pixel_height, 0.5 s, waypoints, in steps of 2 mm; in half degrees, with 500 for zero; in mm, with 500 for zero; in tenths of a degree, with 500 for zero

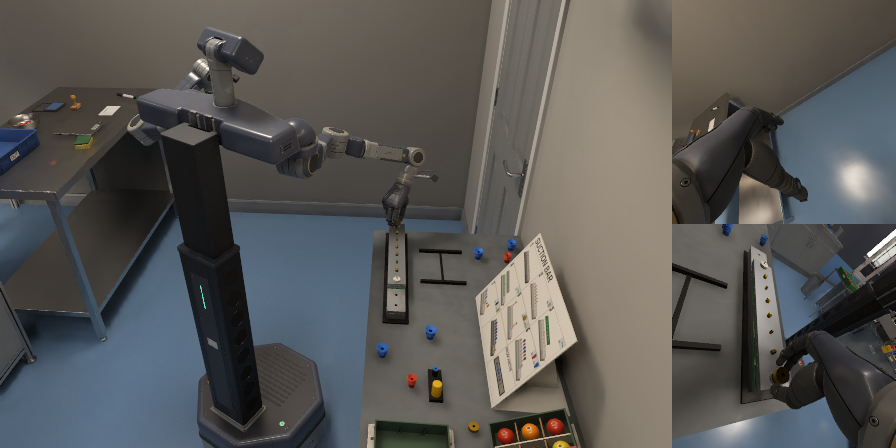R 199 1090 1612, -1 100 0, -59 0 -80, 27, tips 15 24 124, 24 67 125, 6 66 126, -10 42 56, -22 41 51. L -470 839 2038, 0 100 0, 0 0 -100, 96, tips 15 12 123, 21 -106 124, 4 -106 125, -13 -107 122, -28 -104 102. Base. Camera 2023, -1 56 83, 100 2 0

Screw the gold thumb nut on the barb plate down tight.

R396220467501368499506t500498500i500504500m500505500r500498507l500499506 L221112592 B500500500
